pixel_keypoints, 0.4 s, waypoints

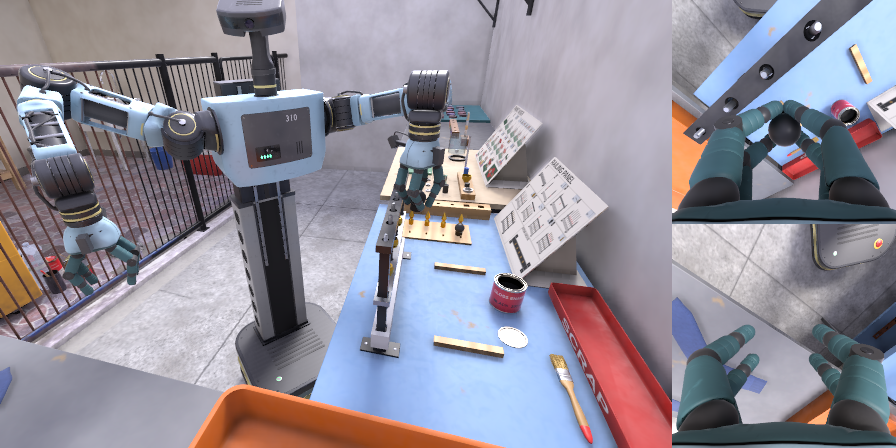R -457 111 662, 3 88 47, 93 -20 31, 59, tips 19 -38 131, 19 37 131, -19 37 131, -19 -37 131. L 175 -51 699, 3 88 48, 81 -30 50, 0, tips 19 6 131, 19 -9 131, -19 -8 131, -19 16 131. Base. Camera 618, -3 -88 -47

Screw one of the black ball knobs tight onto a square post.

R253503500252588498299573501t500500500i500500500m500500500r500500500 L557390361556481374550486368t500499500i500501501m500501500r500500500 B500500500
